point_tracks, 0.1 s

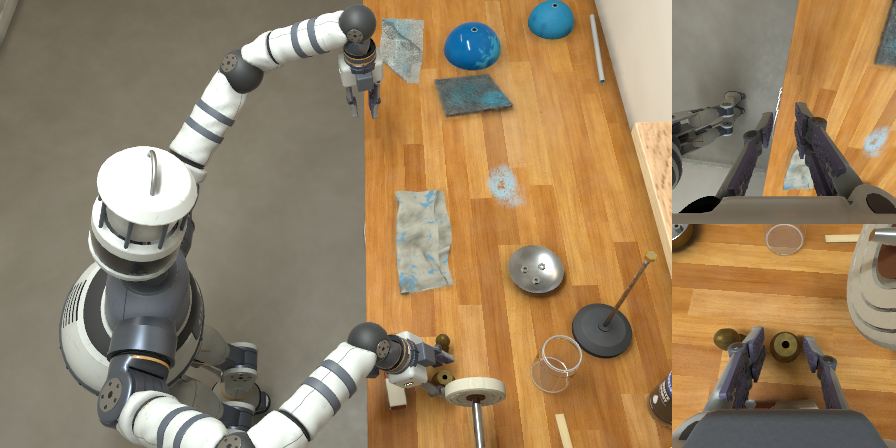R 196 282 1244, 62 38 68, 6 85 -53, 50. L 59 -249 1434, 8 52 85, 98 -20 3, 28. Camera 1261, -8 -52 -85
0: (405.1, 359.1, 1.162)
1: (438.1, 356.9, 1.262)
2: (443.4, 393.5, 1.225)
10: (359.9, 65.9, 1.332)
11: (373.7, 104.3, 1.434)
12: (351.8, 108.6, 1.433)

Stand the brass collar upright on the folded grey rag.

0: (405.2, 359.2, 1.162)
1: (439.8, 367.2, 1.252)
2: (442.1, 382.9, 1.236)
10: (360.0, 66.1, 1.332)
11: (373.8, 104.5, 1.435)
12: (351.9, 108.7, 1.433)
